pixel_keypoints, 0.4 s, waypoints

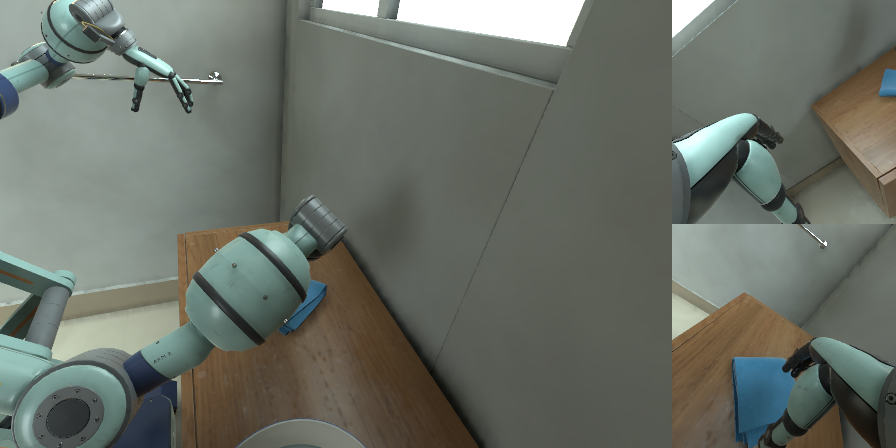R -91 108 647, -12 84 53, -28 -54 79, 85, tips 15 -4 125, 21 96 126, 4 97 126, -12 96 121. L -429 -288 842, -12 84 53, -92 11 -37, 96, tips 15 12 123, 21 -106 124, 4 -106 125, -13 -107 122. Camera 548, 11 -84 -53

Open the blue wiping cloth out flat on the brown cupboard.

R454515531455611548448571510t500515500i500484500m500482500r500482500 L319245500300324500352326500
